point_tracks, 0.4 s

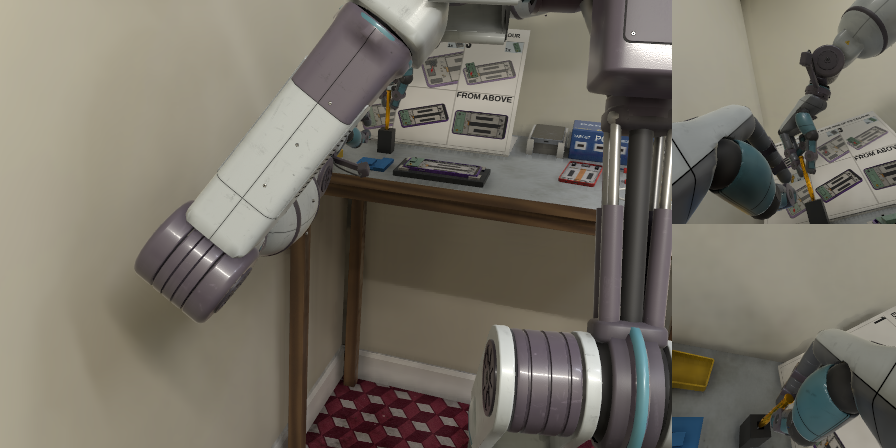R 120 -277 1577, -11 92 38, -69 -35 64, 0, tips 23 44 153, 25 68 155, 9 56 78. L 58 -199 1461, 43 5 90, 1 100 -6, 0, tips 22 -45 154, 25 -71 155, 9 -55 93. Base. Camera 1254, 3 -93 -37
0: (396.9, 43.6, 1.532)
1: (392.5, 99.5, 1.571)
2: (385.9, 97.4, 1.584)
3: (0.023, 0.044, 0.153)
4: (0.025, 0.068, 0.155)
5: (0.009, 0.056, 0.078)
10: (338.4, 115.7, 1.353)
11: (363.2, 131.2, 1.461)
12: (363.1, 121.6, 1.462)
13: (0.022, -0.045, 0.154)
14: (0.025, -0.071, 0.155)
15: (0.009, -0.055, 0.093)
base: (0.000, 0.000, 0.000)

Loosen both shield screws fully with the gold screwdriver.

0: (396.7, 46.2, 1.534)
1: (392.3, 101.9, 1.573)
2: (385.7, 99.8, 1.586)
3: (0.023, 0.054, 0.150)
4: (0.027, 0.057, 0.151)
10: (338.4, 115.7, 1.353)
11: (363.2, 131.3, 1.461)
12: (363.1, 121.4, 1.462)
14: (0.024, -0.071, 0.156)
